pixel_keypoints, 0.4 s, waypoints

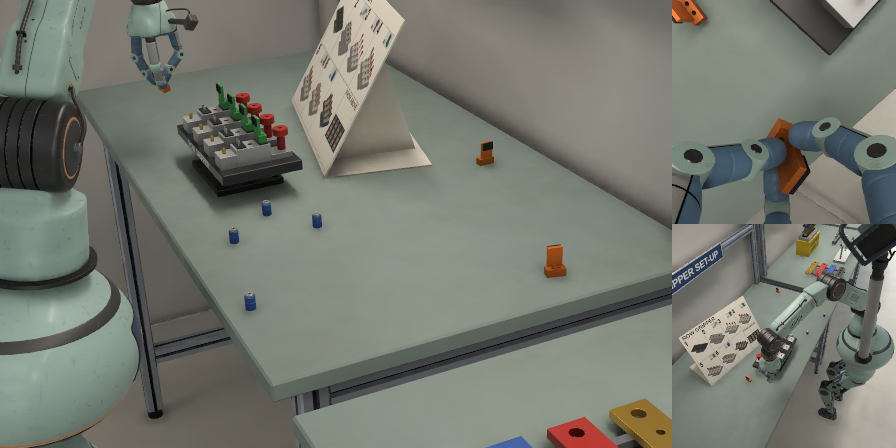R -328 -269 1977, 8 89 45, -84 30 -45, 11, tips 0 -7 141, 16 3 145, -17 3 145. Base. Camera 724, -6 -90 -43

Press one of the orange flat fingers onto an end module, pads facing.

R321190493337283489326284497t500501499i483497492m516497492 B500500500
